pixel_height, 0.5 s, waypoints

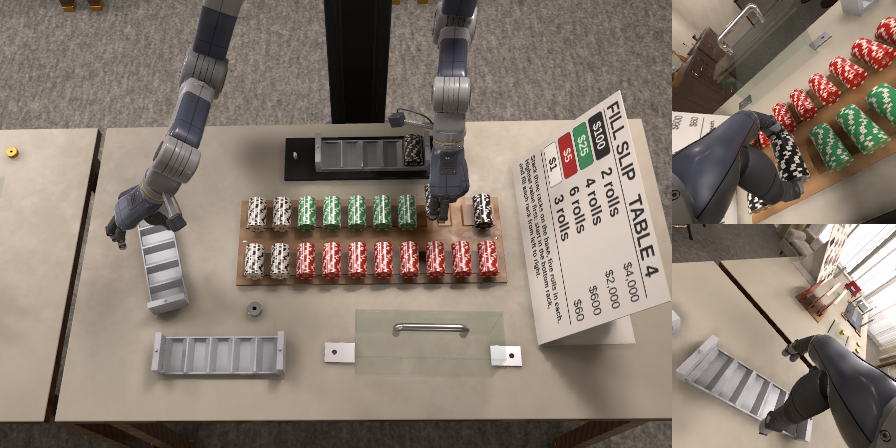R -414 1190 553, 0 100 0, -96 0 -28, 92, tips 15 -7 125, 24 100 126, 6 100 125, -10 40 66, -21 39 60. L 170 1225 640, 0 100 0, 0 0 100, 61, tips 15 -9 125, 24 -85 125, 7 -85 125, -10 -42 56, -22 -42 51. Base. Camera 1303, -3 90 43, 100 3 0

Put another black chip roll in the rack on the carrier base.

R147233112t500500500i500500500r500500500l500500500 L417166106500500500485t501476497i499513499m500513498r500500499l501501501 B500500500
